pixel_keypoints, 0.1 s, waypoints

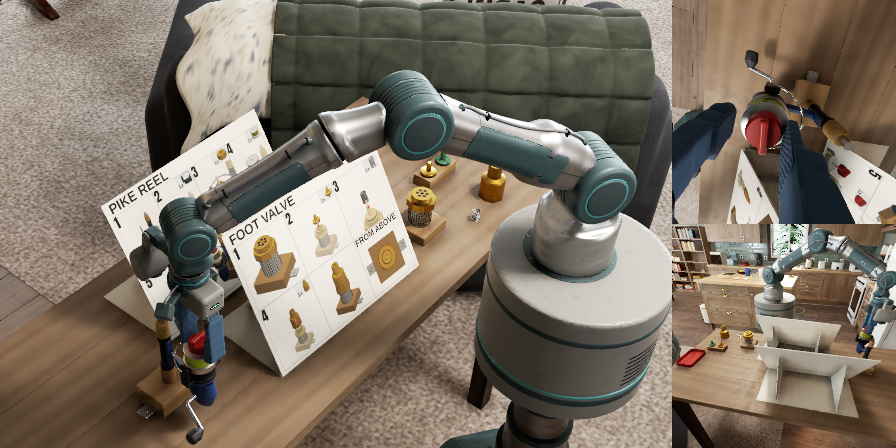R -244 187 1611, -9 72 69, -73 -52 45, 50. Base. Camera 1410, 3 -75 -66

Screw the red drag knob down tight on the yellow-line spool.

R352595497370675505333666486 B500499500
